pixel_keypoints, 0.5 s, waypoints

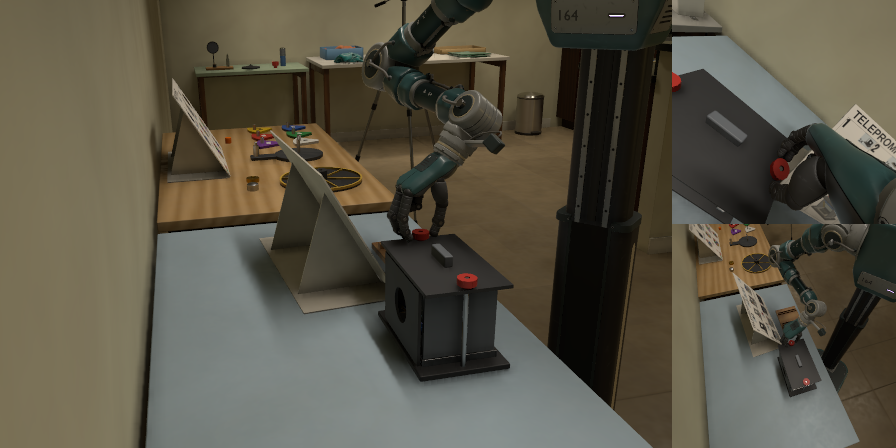R 149 13 1186, 1 94 33, -96 11 -27, 36, tips 15 21 125, 24 72 125, 7 72 125, -10 40 62, -21 39 56. Base. Camera 575, -2 -94 -33

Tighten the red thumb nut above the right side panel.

R584411500583503513580517486t500500500i500500500m500499500r500500504l500500502 B500500500
